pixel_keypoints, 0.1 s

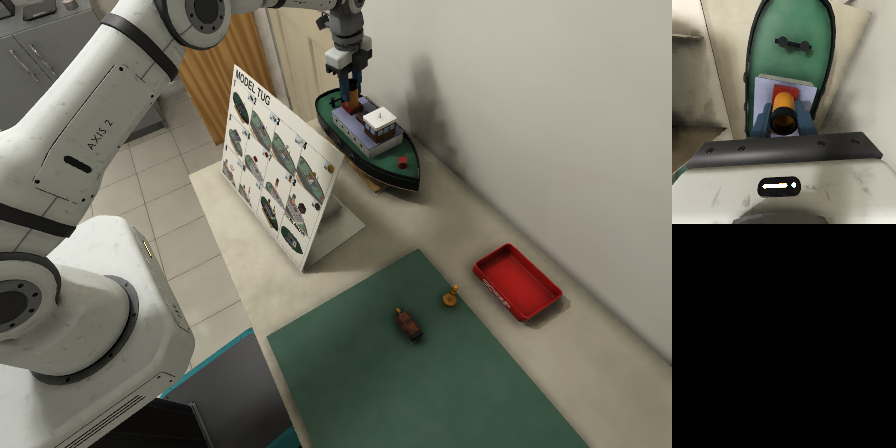R 39 -335 847, 10 57 82, 70 -63 35, 31. Base. Camera 675, -10 -56 -82

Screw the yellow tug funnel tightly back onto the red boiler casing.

R511232500509309503520297497 B500500500
